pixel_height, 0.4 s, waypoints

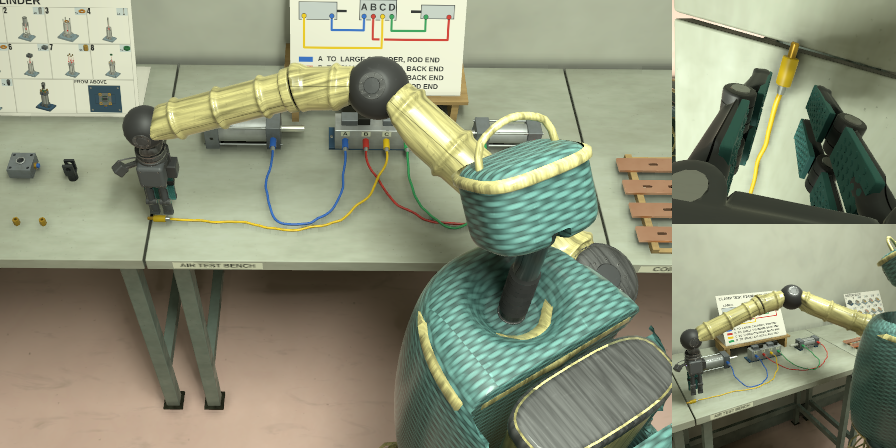R -368 1403 1154, 0 100 0, 4 0 100, 32. Base. Camera 1476, 1 79 61, 100 -1 0

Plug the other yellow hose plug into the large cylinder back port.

R165214023500498500501 B500500500
